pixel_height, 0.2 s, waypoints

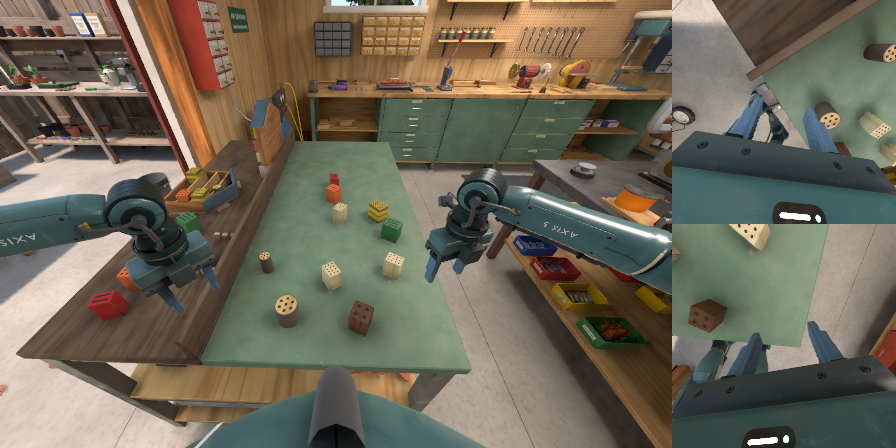R 239 415 332, 0 100 0, 95 0 31, 64. L -271 397 262, 0 100 0, 70 0 71, 57. Base. Head 0 40. Camera 587, 0 64 77, 100 0 0

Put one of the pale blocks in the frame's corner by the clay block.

R433264164501519501500 L195293190 B500500500
